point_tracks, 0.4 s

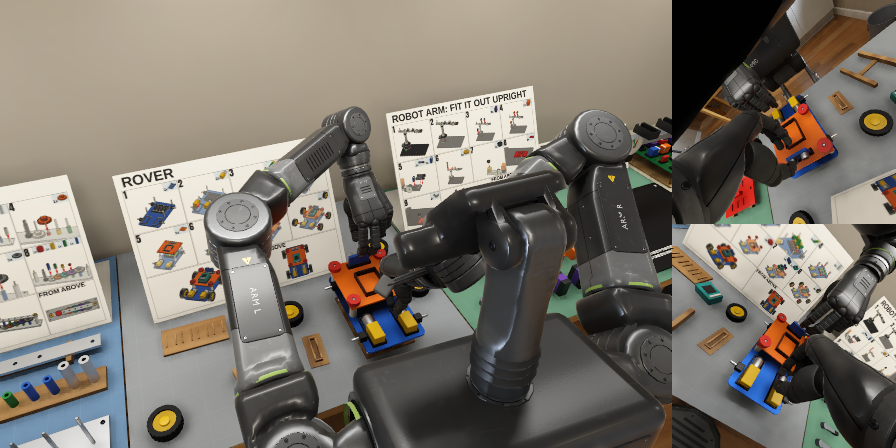R 103 141 825, 0 77 64, -44 -58 69, 0, tips 15 36 125, 16 57 125, 6 44 74, -9 40 67, -21 39 60. L 48 37 914, 1 74 67, -40 -61 68, 25, tips 15 -27 124, 24 -66 125, 6 -66 125, -10 -40 66, -21 -39 60. Base. Camera 758, 0 -77 -64
0: (399.6, 253.3, 0.748)
1: (396.3, 306.4, 0.818)
2: (390.3, 298.6, 0.832)
3: (0.015, 0.036, 0.125)
4: (0.016, 0.057, 0.125)
5: (0.006, 0.044, 0.074)
6: (-0.009, 0.040, 0.067)
7: (-0.021, 0.039, 0.060)
10: (361.0, 193.9, 0.834)
11: (354.5, 234.5, 0.930)
12: (364.3, 249.1, 0.899)
13: (0.015, -0.027, 0.124)
14: (0.024, -0.066, 0.125)
15: (0.006, -0.066, 0.125)
16: (-0.010, -0.040, 0.066)
17: (-0.021, -0.039, 0.060)
base: (0.000, 0.000, 0.000)

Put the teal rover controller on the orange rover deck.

0: (399.6, 249.8, 0.745)
1: (396.4, 303.6, 0.815)
2: (390.3, 295.6, 0.829)
4: (0.015, 0.057, 0.125)
10: (359.3, 193.3, 0.832)
11: (352.5, 234.3, 0.927)
12: (363.0, 248.7, 0.897)
